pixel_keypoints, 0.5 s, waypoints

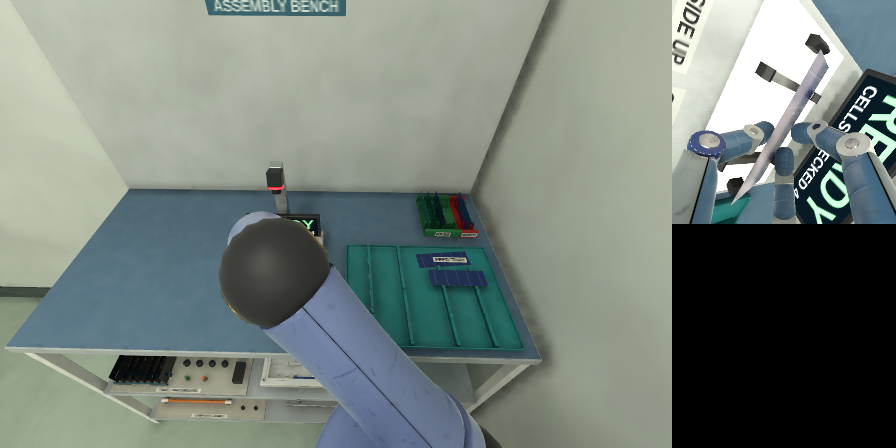R -150 86 838, -13 16 98, 1 -99 16, 17, tips 0 -18 146, 13 8 146, -14 8 146. Base. Head 0 46. Camera 737, 0 -70 -72

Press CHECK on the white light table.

R443554481445570483445544485t500497500i506503501m496502500 B500500500
